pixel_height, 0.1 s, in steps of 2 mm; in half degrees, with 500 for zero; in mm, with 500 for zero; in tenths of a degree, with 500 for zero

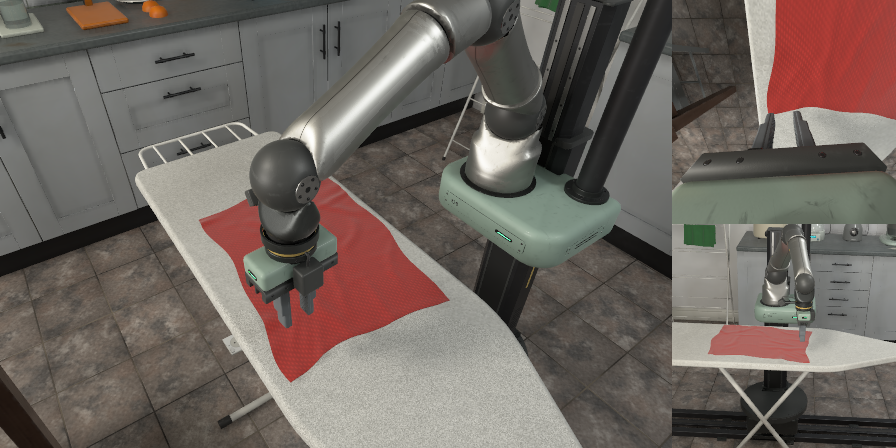R -52 512 434, 0 100 1, 77 0 63, 26. Base. Camera 1491, 0 64 77, 100 -1 0

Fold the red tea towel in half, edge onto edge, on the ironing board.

R292336475499515500500 B500500500
